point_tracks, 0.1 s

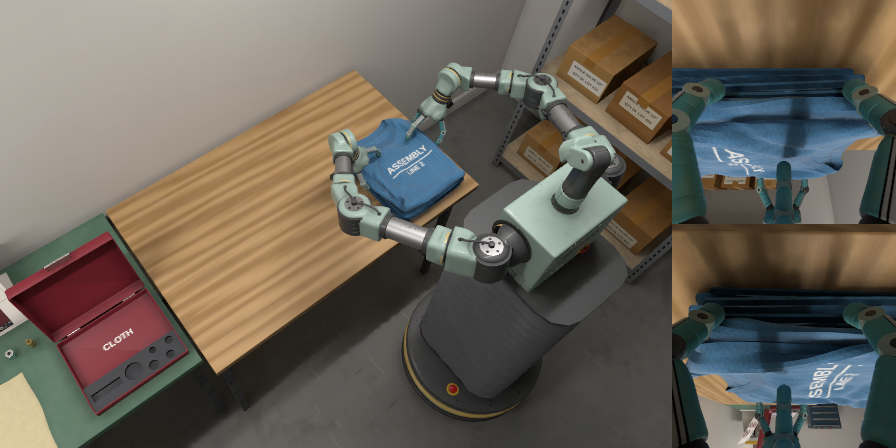R 297 -319 2000, -35 68 65, 20 73 -66, 120, tips 0 -68 147, 59 34 147, -59 34 147. L 93 -187 1916, 31 22 92, -90 -25 36, 119, tips 0 67 147, 58 -34 147, -59 -34 146. Base. Camera 2445, 2 -50 -87
0: (434.5, 105.6, 1.922)
1: (413.2, 121.1, 2.045)
2: (424.8, 145.6, 1.954)
3: (0.000, -0.068, 0.147)
4: (0.059, 0.034, 0.147)
5: (-0.059, 0.034, 0.147)
10: (352.4, 156.2, 1.805)
11: (343.8, 163.5, 1.941)
12: (381.3, 172.5, 1.891)
13: (0.000, 0.067, 0.147)
14: (0.058, -0.034, 0.147)
15: (-0.059, -0.034, 0.146)
base: (0.000, 0.000, 0.000)

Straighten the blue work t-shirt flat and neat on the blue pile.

0: (433.2, 106.3, 1.918)
1: (411.9, 121.7, 2.042)
2: (423.5, 146.4, 1.950)
10: (354.4, 154.8, 1.807)
11: (345.6, 162.2, 1.943)
12: (383.1, 171.1, 1.893)
13: (0.000, 0.068, 0.147)
14: (0.059, -0.034, 0.147)
15: (-0.059, -0.034, 0.147)
